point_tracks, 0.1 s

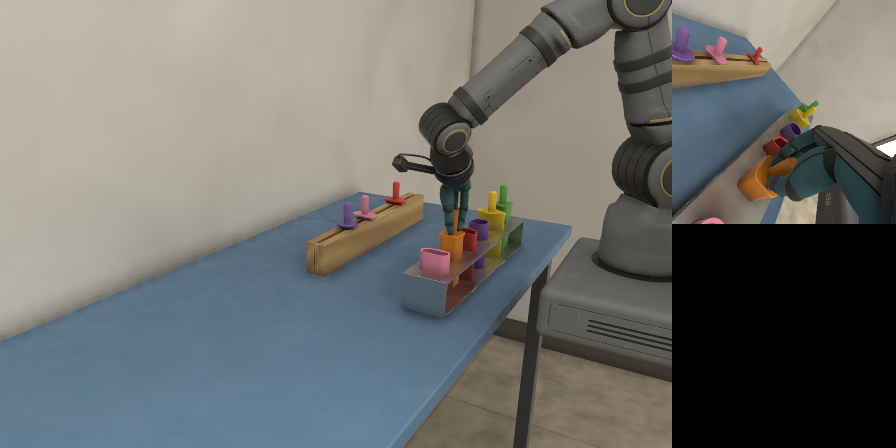R 209 3 1050, 0 95 31, 50 -27 82, 10, tips 13 27 105, 20 51 105, 6 50 105. Base. Camera 452, 1 -95 -30
0: (456.2, 158.6, 1.013)
1: (449.2, 227.3, 1.038)
2: (455.0, 222.6, 1.063)
3: (0.013, 0.027, 0.105)
4: (0.020, 0.051, 0.105)
5: (0.006, 0.050, 0.105)
base: (0.000, 0.000, 0.000)

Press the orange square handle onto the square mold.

0: (456.0, 162.8, 1.014)
1: (449.0, 231.0, 1.041)
2: (454.5, 226.5, 1.064)
3: (0.013, 0.028, 0.105)
4: (0.020, 0.049, 0.105)
5: (0.006, 0.050, 0.104)
